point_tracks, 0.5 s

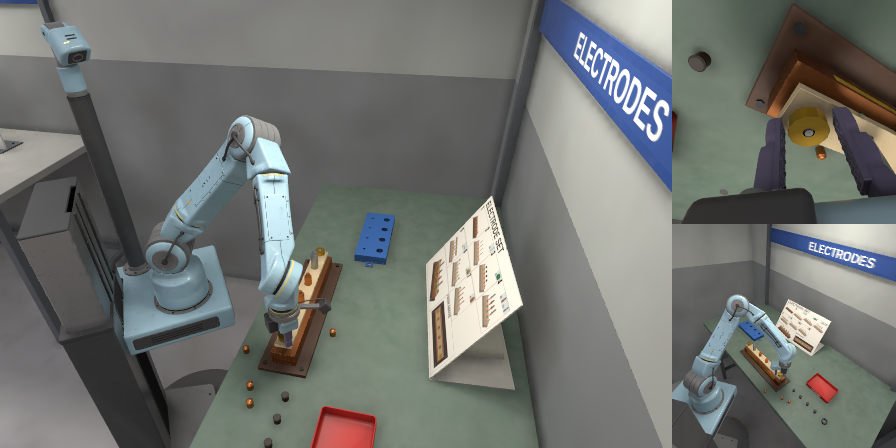R -112 269 1001, 1 83 56, -47 -49 73, 37. Base. Camera 1734, -1 -83 -56
0: (282.4, 301.8, 0.933)
1: (291.4, 347.9, 0.980)
2: (281.8, 330.9, 1.022)
base: (0.000, 0.000, 0.000)

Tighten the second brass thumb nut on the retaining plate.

0: (286.9, 296.3, 0.947)
1: (303.0, 333.5, 1.014)
2: (278.7, 334.0, 1.014)
